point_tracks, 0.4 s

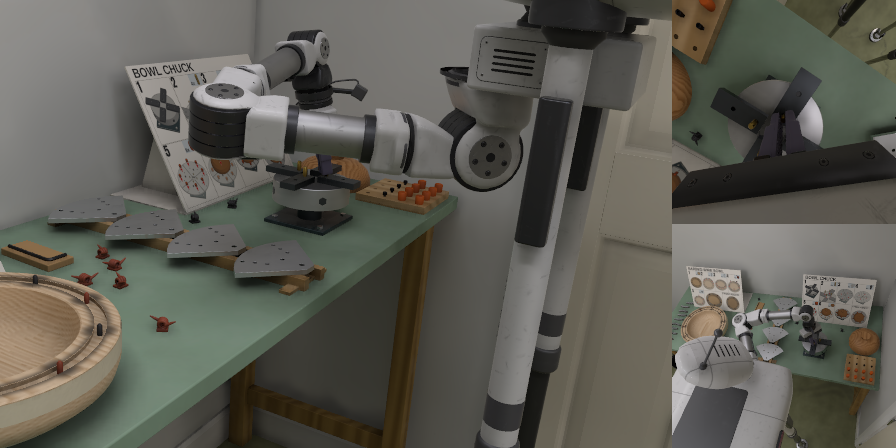R -21 -109 1415, 14 91 39, 30 34 -89, 7. Base. Camera 468, 8 -94 -32
0: (315.0, 104.6, 1.369)
1: (322.2, 164.0, 1.427)
2: (326.3, 167.8, 1.403)
base: (0.000, 0.000, 0.000)

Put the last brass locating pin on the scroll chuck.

0: (314.6, 106.5, 1.370)
1: (320.7, 164.9, 1.435)
2: (326.9, 170.7, 1.399)
